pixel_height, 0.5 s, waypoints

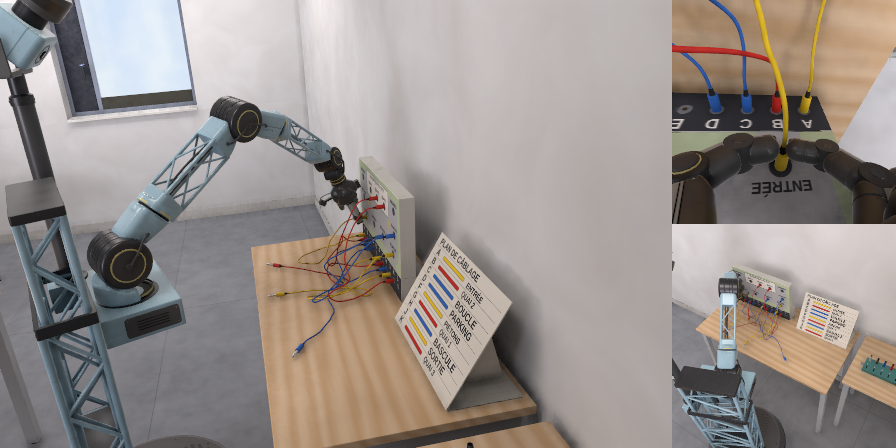R 31 758 1947, 34 92 19, -23 -11 97, 5, tips 0 -17 158, 30 122 159, 0 12 158, -30 121 160. Base. Camera 888, -3 37 93, 100 7 0

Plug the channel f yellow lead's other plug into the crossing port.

R357218129500500500505t500498501i500502499m500505503r500503497 B500500500
